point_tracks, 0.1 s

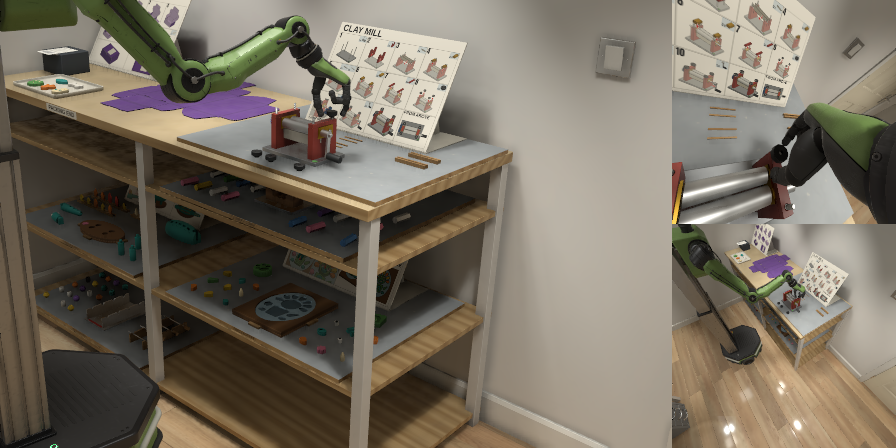R -9 -273 2032, -3 92 38, 98 -5 20, 24, tips 15 20 124, 15 74 125, 6 44 74, -10 40 66. Base. Camera 652, 3 -92 -38
0: (332.6, 61.1, 1.986)
1: (322.3, 110.7, 2.028)
2: (340.0, 110.2, 2.036)
3: (0.015, 0.020, 0.124)
4: (0.015, 0.074, 0.125)
5: (0.006, 0.044, 0.074)
6: (-0.010, 0.040, 0.066)
base: (0.000, 0.000, 0.000)

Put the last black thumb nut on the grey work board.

0: (332.3, 60.7, 1.986)
1: (321.9, 110.3, 2.027)
2: (339.7, 109.9, 2.036)
4: (0.015, 0.073, 0.125)
5: (0.006, 0.044, 0.073)
